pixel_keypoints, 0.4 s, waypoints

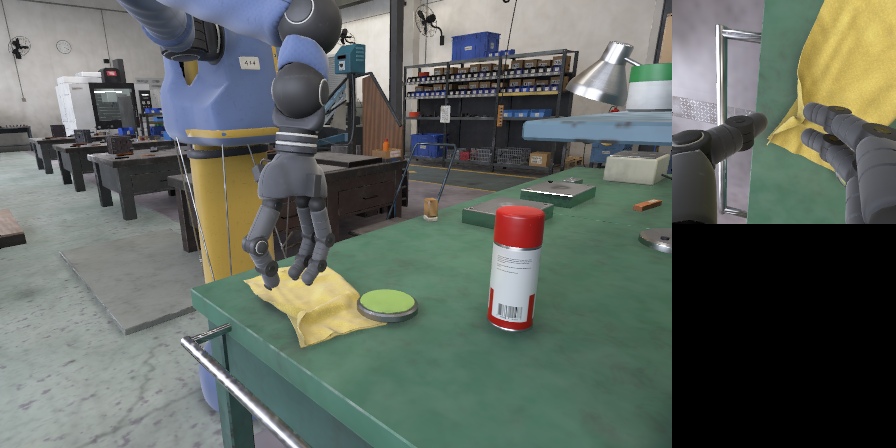R -74 73 624, -9 98 18, 68 -7 73, 36, tips 0 -29 176, 15 29 178, -15 30 178. Camera 1175, -3 -96 -28

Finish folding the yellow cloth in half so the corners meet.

R445447547433565546451554550t500499502i500499501m500498501
